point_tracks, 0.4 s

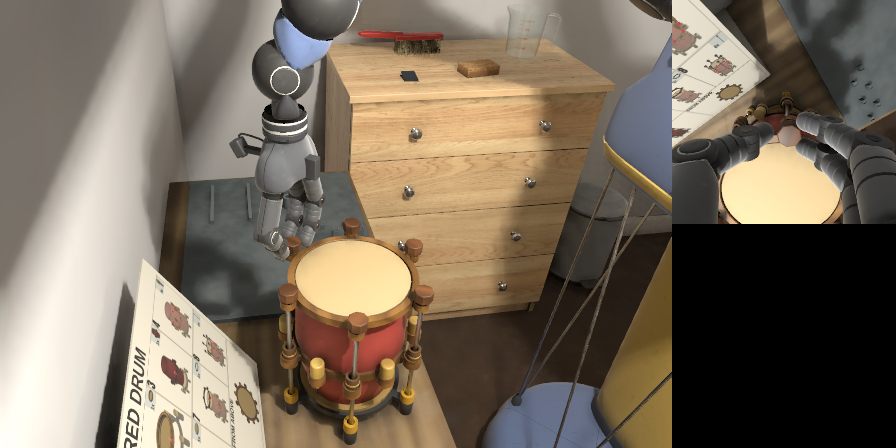R -71 24 839, -2 82 58, 45 -51 73, 23, tips 0 -23 175, 15 22 178, -15 24 178. Base. Camera 782, 3 -81 -58
0: (285.7, 170.1, 0.770)
1: (280.7, 246.9, 0.824)
2: (295.5, 231.7, 0.855)
3: (0.000, -0.023, 0.175)
4: (0.015, 0.022, 0.178)
5: (-0.015, 0.024, 0.178)
base: (0.000, 0.000, 0.000)

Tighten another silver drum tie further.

0: (286.2, 170.6, 0.769)
1: (284.3, 243.4, 0.831)
2: (292.0, 235.6, 0.847)
3: (0.000, -0.013, 0.172)
4: (0.015, 0.013, 0.175)
5: (-0.015, 0.013, 0.175)
